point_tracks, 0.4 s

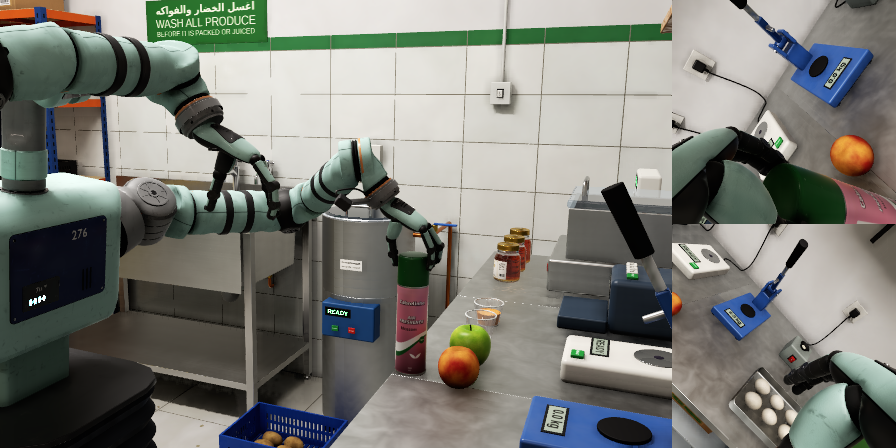R -126 -22 879, -1 98 19, 92 8 -38, 81, tips 13 -10 103, 18 89 104, 3 89 105. L 134 66 1151, 8 94 32, -92 -6 39, 49, tips 12 -10 104, 18 -71 105, 3 -72 105. Camera 486, 0 -98 -19
0: (238.8, 115.5, 0.856)
1: (208.8, 203.7, 0.898)
2: (273.7, 209.0, 0.860)
3: (0.013, -0.010, 0.103)
4: (0.018, 0.089, 0.104)
5: (0.003, 0.089, 0.105)
10: (408.6, 195.4, 1.112)
11: (392.6, 259.2, 1.165)
12: (430.4, 262.5, 1.137)
13: (0.012, -0.010, 0.104)
14: (0.018, -0.071, 0.105)
15: (0.003, -0.072, 0.105)

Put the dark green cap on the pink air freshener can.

0: (238.8, 115.7, 0.856)
1: (208.9, 203.9, 0.898)
2: (273.9, 209.2, 0.860)
10: (408.2, 195.8, 1.112)
11: (390.6, 259.5, 1.166)
12: (431.7, 263.1, 1.136)
13: (0.012, -0.006, 0.104)
14: (0.018, -0.074, 0.105)
15: (0.003, -0.075, 0.105)
